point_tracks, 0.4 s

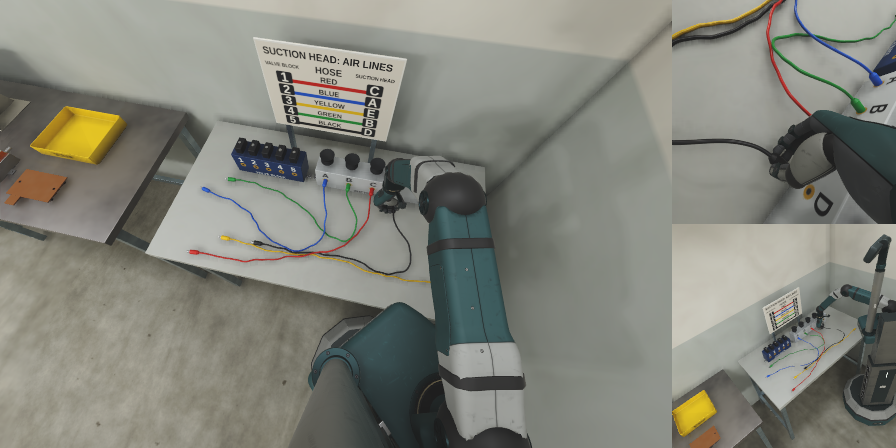R 216 -57 975, 59 37 72, -79 8 61, 11, tips 14 34 124, 23 60 125, 6 61 125. Base. Head 53 66. Camera 923, 0 -41 -91
0: (376.9, 193.6, 0.889)
1: (395.9, 207.4, 0.966)
2: (388.2, 208.4, 0.985)
3: (0.014, 0.034, 0.124)
4: (0.023, 0.060, 0.125)
5: (0.006, 0.061, 0.125)
base: (0.000, 0.000, 0.000)
head: (0.931, 1.151)

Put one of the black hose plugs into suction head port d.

0: (378.4, 185.4, 0.901)
1: (395.5, 200.1, 0.981)
2: (390.7, 200.5, 0.994)
3: (0.015, 0.054, 0.117)
4: (0.023, 0.054, 0.122)
5: (0.006, 0.049, 0.120)
